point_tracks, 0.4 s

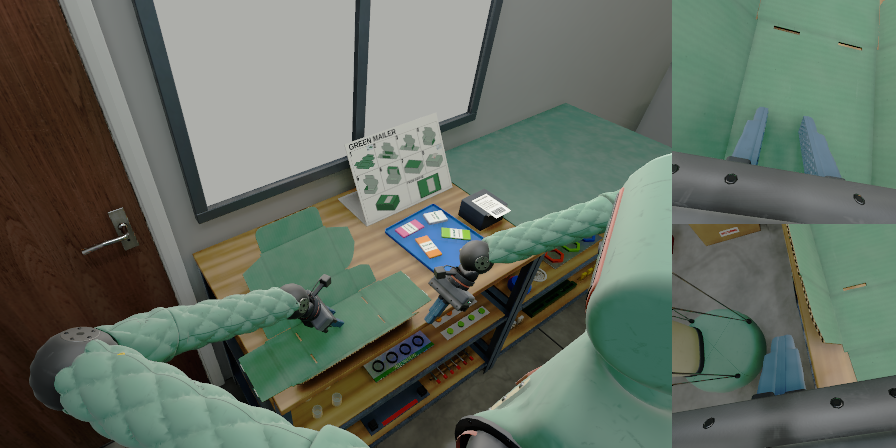R 254 255 1151, -53 81 25, -55 -55 63, 0. L -2 267 1211, 52 37 77, 54 56 -63, 34. Base. Camera 1022, 0 -75 -66
0: (455.6, 282.8, 1.120)
1: (431.7, 319.9, 1.144)
2: (426.6, 314.8, 1.157)
10: (310.4, 308.0, 1.118)
11: (339.3, 323.6, 1.194)
12: (329.1, 310.5, 1.228)
base: (0.000, 0.000, 0.000)

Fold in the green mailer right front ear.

0: (446.0, 282.9, 1.147)
1: (422.5, 319.1, 1.170)
2: (417.5, 314.1, 1.182)
10: (310.7, 309.1, 1.121)
11: (339.6, 324.7, 1.197)
12: (329.3, 311.6, 1.231)
base: (0.000, 0.000, -0.001)
